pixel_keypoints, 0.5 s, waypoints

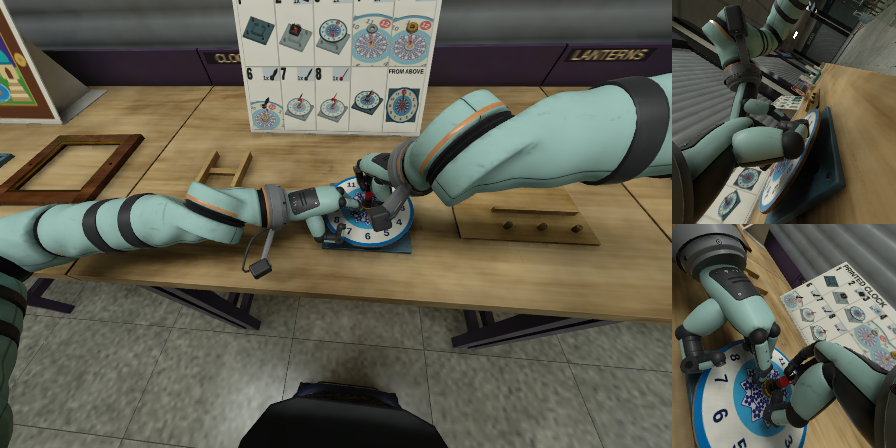R 57 -43 381, 0 50 87, -43 -78 45, 15, tips 15 20 90, 14 59 91, 6 36 58. L 21 -17 389, 54 17 83, -79 46 42, 0, tips 46 -40 57, 17 -57 105, 5 -34 53. Base. Camera 342, -4 -56 -83

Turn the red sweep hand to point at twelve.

R543371494537471492526446499t500499500i500501500m500500503 L468458520506490516516482517t500500500i502511498m500500500 B500500500
